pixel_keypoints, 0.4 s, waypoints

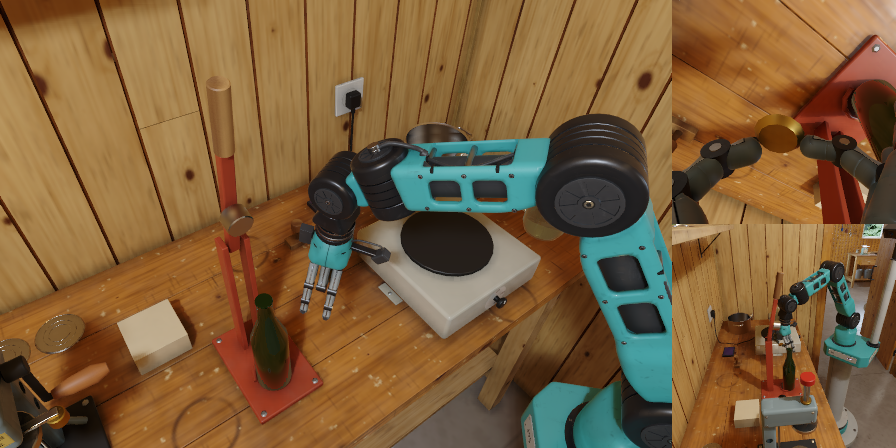R -16 91 827, -10 64 76, -26 72 -64, 23, tips 0 -21 108, 19 73 118, 0 16 109, -19 73 118. Camera 818, 2 -72 -69

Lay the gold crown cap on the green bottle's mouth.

R480520373475577386472599395t500503499i500500500m500496498r500500500
